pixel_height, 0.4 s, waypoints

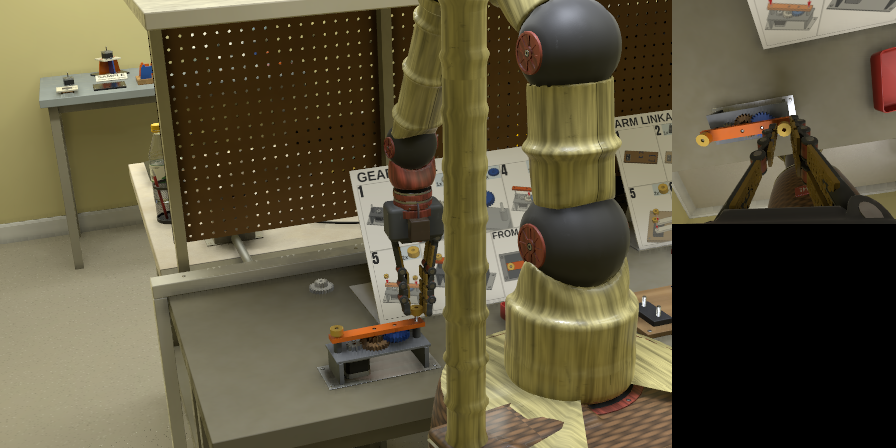R 101 670 1388, 1 100 -1, 99 0 16, 20. Base. Camera 783, -2 35 94, 100 5 0

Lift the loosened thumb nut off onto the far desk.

R428289130501563500491 B500500500
